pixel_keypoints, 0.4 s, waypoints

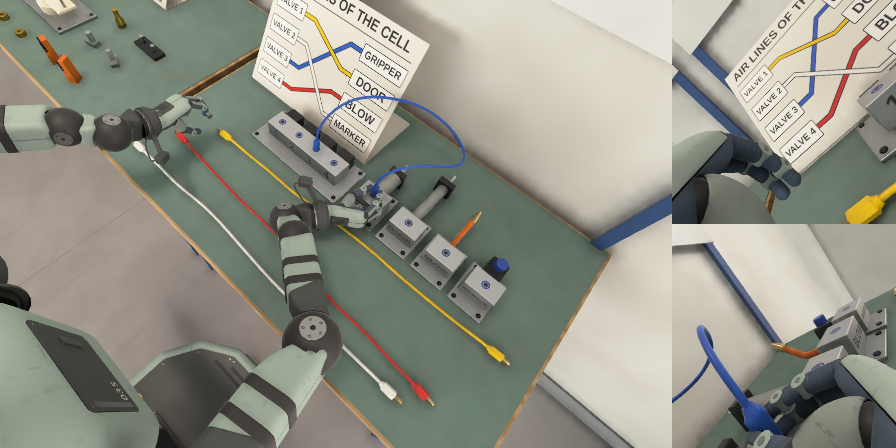R 83 -68 798, 64 -62 44, 76 60 -26, 10, tips 18 27 104, 20 50 106, 4 50 106, -9 36 47. L -316 -239 846, 32 7 95, -50 86 10, 30, tips 13 -18 105, 20 -61 105, 6 -61 105, -8 -34 56. Base. Camera 738, 7 -45 -89

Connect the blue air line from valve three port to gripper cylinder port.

R501504501529446502542460500t502497499i501504499m502504499r500500500 L326317500359363500371331500t500501500i500500499m500499501r500500500 B500500500
